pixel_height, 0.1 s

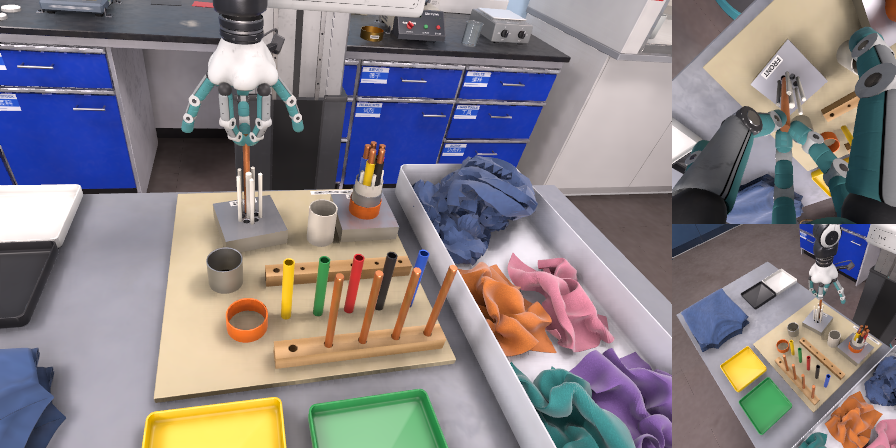R -109 342 627, 1 100 0, 21 0 -98, 6, tips 0 -10 147, 89 -29 145, 7 10 146, -7 9 146, -89 -29 145. Camera 548, 7 63 77, 99 -11 0

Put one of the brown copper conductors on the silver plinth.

R244133205500500500494t502513492i500500500m488487489r509492493l500500500
